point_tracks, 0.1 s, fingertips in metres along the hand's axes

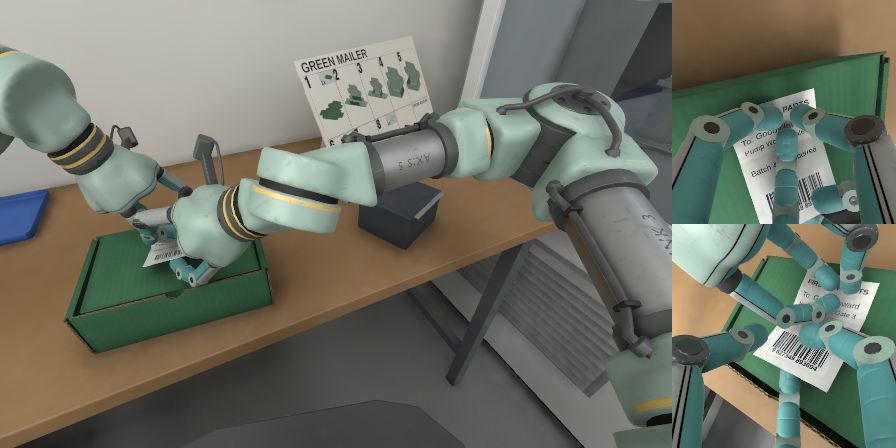R -218 26 422, -79 24 57, 61 40 68, 31, tips 0 -23 146, 19 11 146, -19 17 147. L -247 5 496, 28 56 78, 68 -69 25, 9, tips 0 14 146, 10 -4 145, -12 -4 145. Base. Camera 405, 0 -78 -62
0: (223.1, 220.9, 0.354)
1: (150.5, 235.6, 0.405)
2: (187.9, 249.6, 0.439)
3 thumb: (0.000, -0.023, 0.146)
4 index: (0.019, 0.011, 0.146)
5 middle: (-0.019, 0.017, 0.147)
10: (112.5, 173.5, 0.402)
11: (183.6, 219.6, 0.499)
12: (168.6, 232.5, 0.492)
13 thumb: (0.000, 0.014, 0.146)
14 index: (0.010, -0.004, 0.145)
15 middle: (-0.012, -0.004, 0.145)
base: (0.000, 0.000, 0.000)

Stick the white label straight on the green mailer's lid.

0: (222.6, 221.4, 0.350)
1: (145.1, 235.1, 0.397)
2: (189.9, 251.7, 0.438)
3 thumb: (0.000, -0.025, 0.147)
4 index: (0.022, 0.012, 0.147)
5 middle: (-0.029, 0.017, 0.145)
10: (116.1, 179.4, 0.409)
11: (188.3, 221.6, 0.507)
12: (167.2, 239.7, 0.497)
13 thumb: (0.000, 0.015, 0.146)
14 index: (0.016, -0.015, 0.150)
15 middle: (-0.015, -0.014, 0.149)
